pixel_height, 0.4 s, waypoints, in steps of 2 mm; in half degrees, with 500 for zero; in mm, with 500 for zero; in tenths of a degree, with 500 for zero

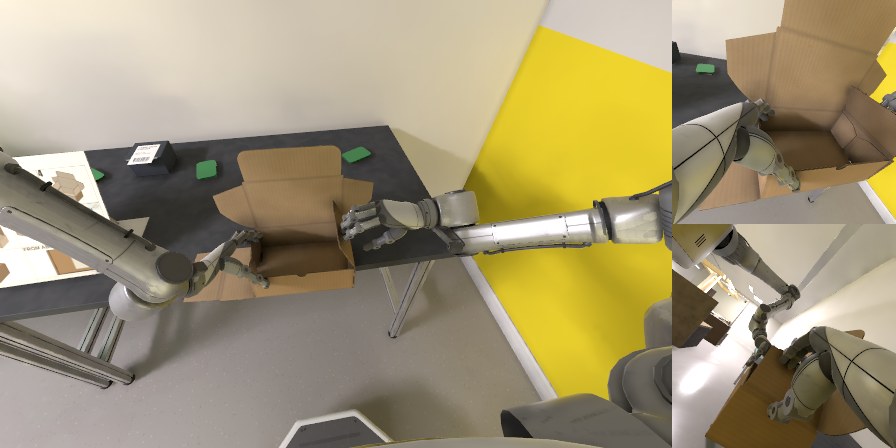R 51 473 372, -74 67 -10, -66 -74 -10, 64, tips 12 10 134, 25 90 136, 6 91 135, -11 92 131. L -167 522 330, 72 69 10, 18 -5 -98, 104, tips 12 -14 137, 25 -142 112, 6 -142 112, -13 -143 109. Base. Camera 1452, 0 74 67, 100 0 0

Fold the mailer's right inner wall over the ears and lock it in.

R347251483501500487501t500500500i500501500m501500500r500500500 L264270462493500497493t500497500i500500500m485503501r504511507 B500500500
